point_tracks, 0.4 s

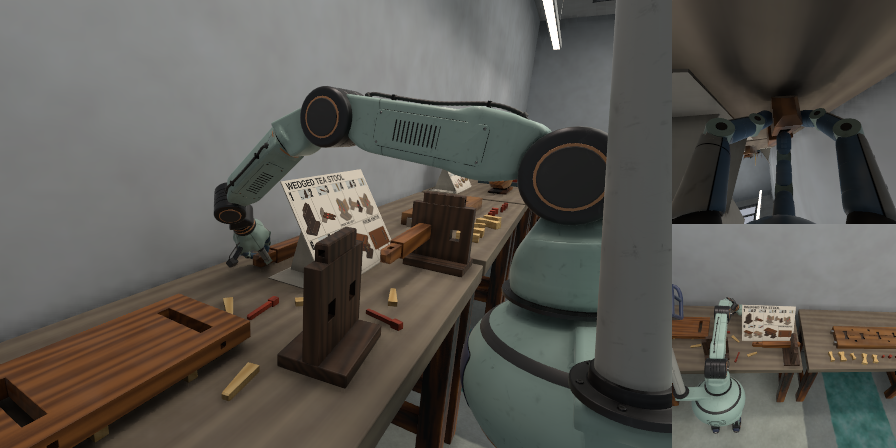R -209 87 1085, 14 53 83, -59 -63 50, 25, tips 0 -22 146, 21 13 146, -13 7 143. Base. Camera 399, 4 -97 -25
0: (248.0, 231.6, 0.985)
1: (265.7, 258.5, 1.073)
2: (258.0, 248.1, 1.096)
3: (0.000, -0.022, 0.146)
4: (0.021, 0.013, 0.146)
5: (-0.013, 0.007, 0.143)
base: (0.000, 0.000, 0.000)

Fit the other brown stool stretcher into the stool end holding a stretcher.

0: (229.2, 236.0, 0.924)
1: (247.5, 263.8, 1.014)
2: (242.5, 256.5, 1.030)
3: (0.000, -0.017, 0.144)
4: (0.015, 0.007, 0.143)
5: (-0.012, 0.007, 0.144)
